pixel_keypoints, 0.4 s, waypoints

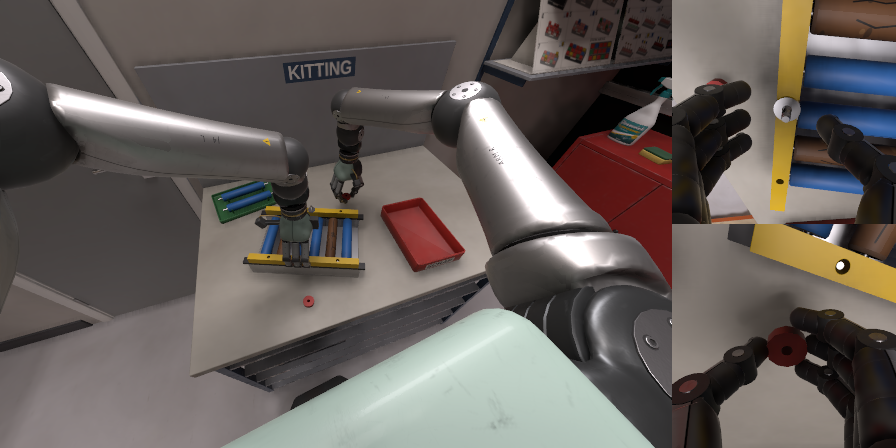R 39 -104 796, 0 66 76, -94 25 -22, 25, tips 0 -20 145, 23 13 145, 0 23 147, -23 15 146. L -95 78 617, 0 71 70, 6 -70 71, 50, tips 0 35 145, 23 -33 147, 0 -33 147, -23 -33 147. Base. Head -23 49. Camera 1480, 0 -66 -76

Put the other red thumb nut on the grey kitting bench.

R518414521521457509512454530t500505499i500501500m500491498r500501500 L459494499467524504462558495t500500500i500500500m500500500r500501500 B500500500
